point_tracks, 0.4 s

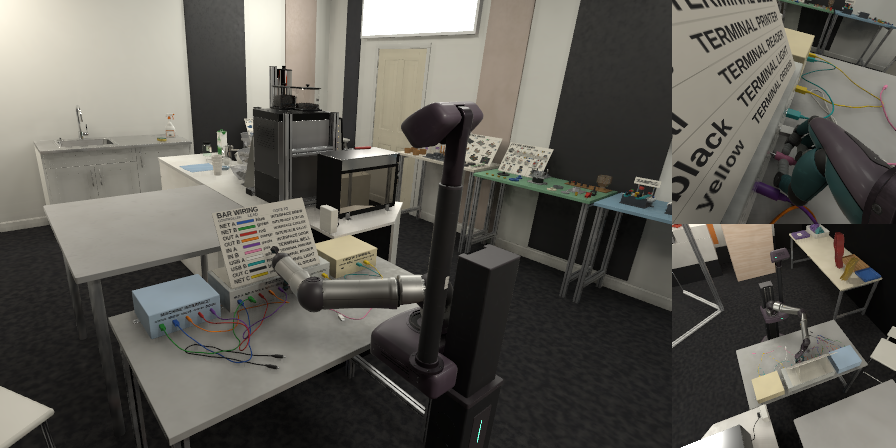R -187 272 1759, -34 73 59, 80 -11 60, 0, tips 17 35 106, 19 55 108, 7 45 63, -10 43 56, -22 42 51. Base. Camera 901, 4 -94 -34
0: (298.5, 269.1, 1.688)
1: (288.1, 288.8, 1.753)
2: (292.2, 287.8, 1.765)
3: (0.017, 0.035, 0.106)
4: (0.019, 0.055, 0.108)
5: (0.007, 0.045, 0.063)
6: (-0.010, 0.043, 0.056)
7: (-0.022, 0.042, 0.051)
base: (0.000, 0.000, 0.000)

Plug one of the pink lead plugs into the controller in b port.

0: (298.2, 268.5, 1.691)
1: (287.9, 288.1, 1.757)
2: (292.0, 287.2, 1.769)
3: (0.021, 0.059, 0.090)
4: (0.025, 0.032, 0.090)
6: (-0.011, 0.043, 0.056)
7: (-0.022, 0.042, 0.050)
base: (0.000, 0.000, -0.001)
